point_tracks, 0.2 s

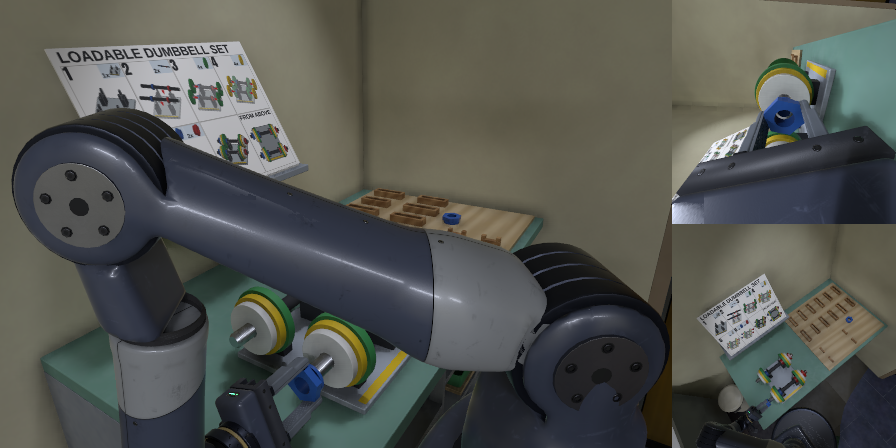R -42 215 632, 55 -32 77, 31 94 16, 46. Base. Camera 517, -3 -93 -37
0: (240.7, 443.3, 0.540)
1: (296.1, 361.0, 0.627)
2: (311.7, 404.5, 0.638)
base: (0.000, 0.000, 0.000)

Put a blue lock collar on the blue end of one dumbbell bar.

0: (242.8, 440.0, 0.543)
1: (298.7, 361.8, 0.631)
2: (312.0, 398.7, 0.640)
